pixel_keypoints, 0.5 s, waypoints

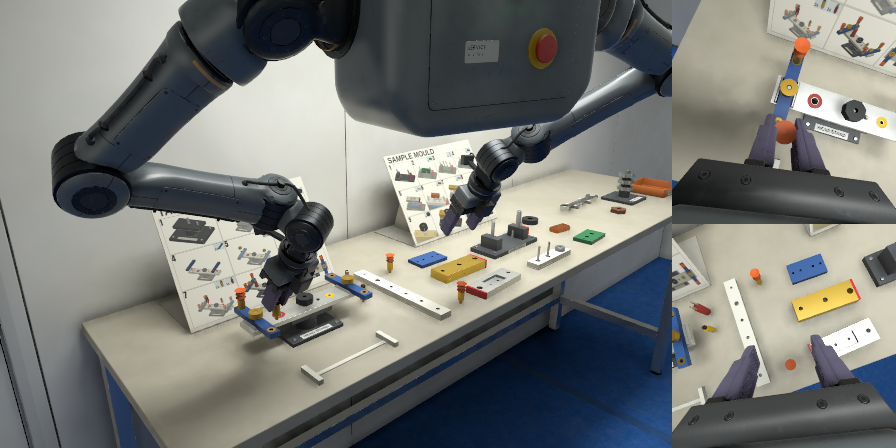R 292 4 1250, -21 65 73, 89 -17 42, 66. L -119 149 1033, -36 69 63, 69 -26 67, 22. Base. Camera 618, -3 -94 -33

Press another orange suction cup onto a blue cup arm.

R642448500 L447565505438618502428622518 B500500500
